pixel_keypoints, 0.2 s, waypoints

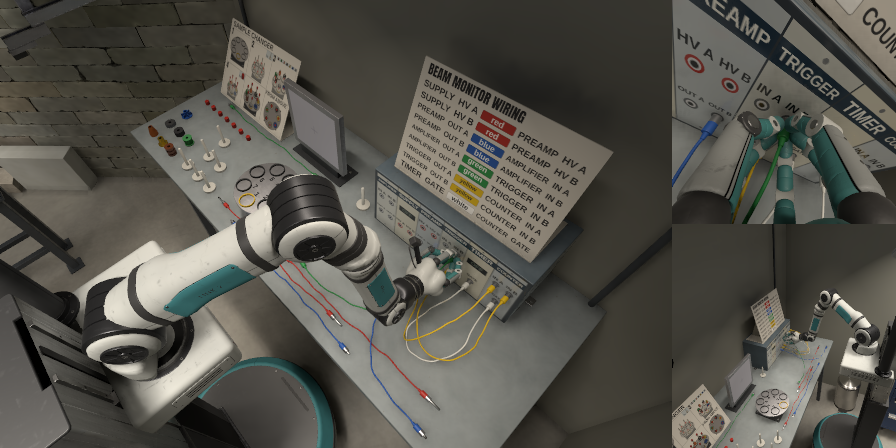R 294 91 1032, 73 -36 58, 57 79 -23, 13, tips 0 -13 146, 12 -3 147, 8 12 146, -9 14 148, -15 -4 147. Base. Camera 1064, -7 -56 -82

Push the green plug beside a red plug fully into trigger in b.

R582584499605543499616563498t500496499i503498500m502502499r499500499l498499500 B500500500
